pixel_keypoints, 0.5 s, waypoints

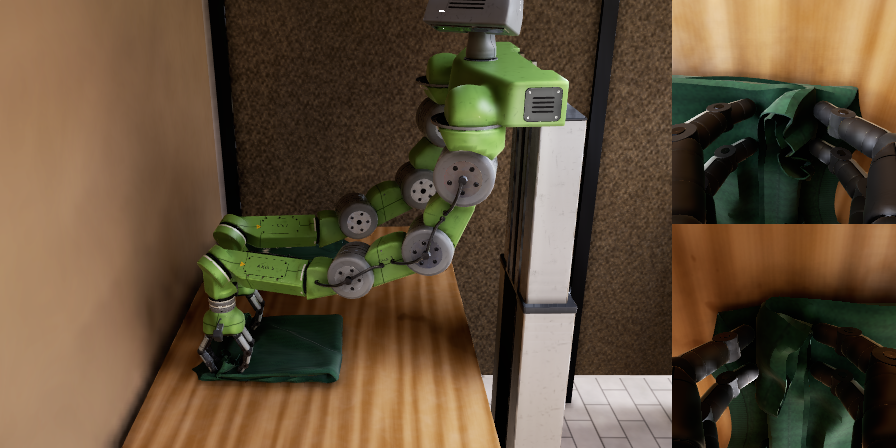R -244 255 1800, 3 93 37, 100 -2 -4, 45, tips 18 -31 146, 18 30 146, -18 31 146, -18 -31 146. L -252 325 1626, 2 93 37, -100 1 4, 45, tips 18 31 146, 18 -30 146, -18 -31 146, -18 31 147. Base. Camera 1731, -3 -93 -37

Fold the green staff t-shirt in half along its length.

R375579500368642500393641500t500500500i500501500m500500500r500501500 L360634499350701499378701499t500500500i500500500m500501500r500500500 B500500500
